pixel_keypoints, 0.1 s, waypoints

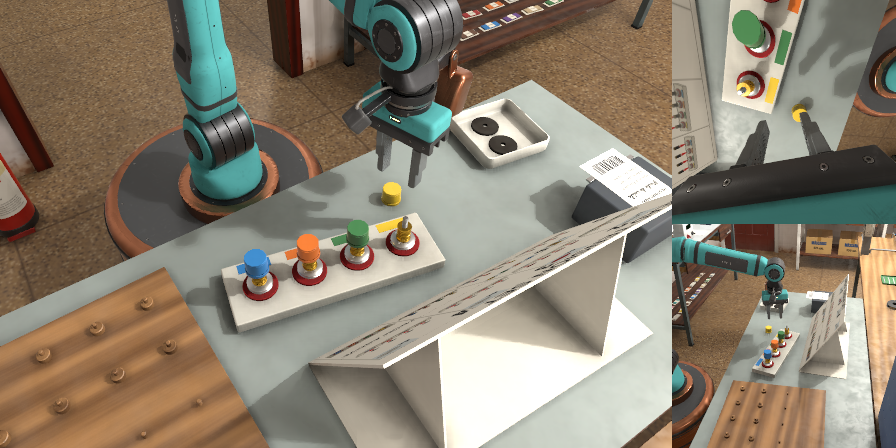R 91 -79 798, 1 65 76, -77 -48 42, 44. Camera 664, -1 -65 -76

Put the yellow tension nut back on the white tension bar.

R562332585575433583537416570
